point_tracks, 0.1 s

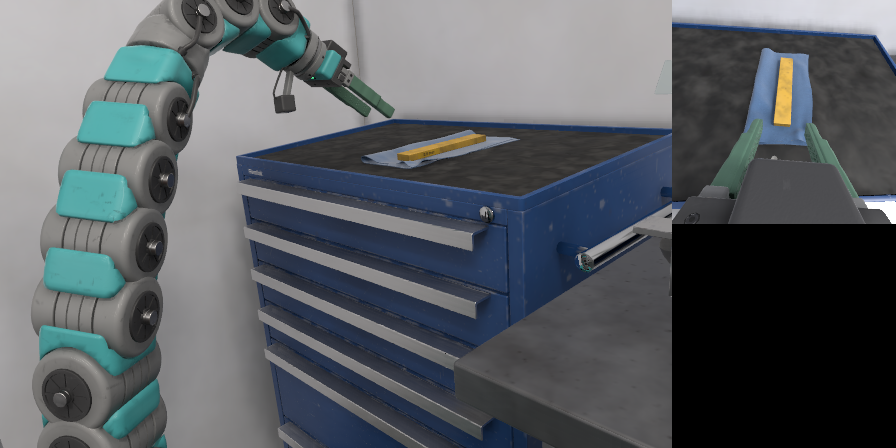R 62 -186 944, 71 40 58, 56 18 -81, 50. Camera 1170, -11 -95 -30
0: (319.9, 67.6, 0.874)
1: (360.4, 108.0, 0.972)
2: (387.1, 109.1, 0.916)

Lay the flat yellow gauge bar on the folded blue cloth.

0: (316.6, 65.8, 0.870)
1: (357.1, 107.7, 0.969)
2: (383.7, 108.7, 0.912)
